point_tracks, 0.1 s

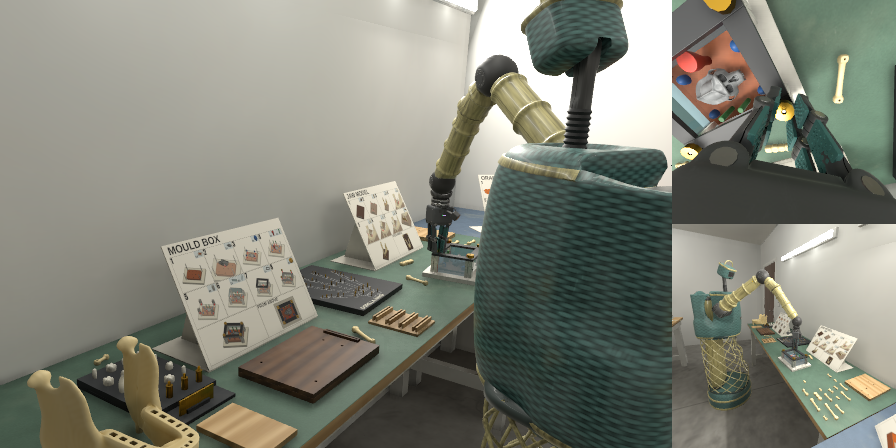R 352 80 2039, -5 97 22, -93 4 -36, 20. Base. Camera 1487, 4 -97 -22
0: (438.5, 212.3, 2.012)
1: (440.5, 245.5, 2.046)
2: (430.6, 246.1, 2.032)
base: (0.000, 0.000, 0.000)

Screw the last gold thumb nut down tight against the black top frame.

0: (438.4, 212.5, 2.012)
1: (442.1, 245.6, 2.049)
2: (428.8, 246.4, 2.029)
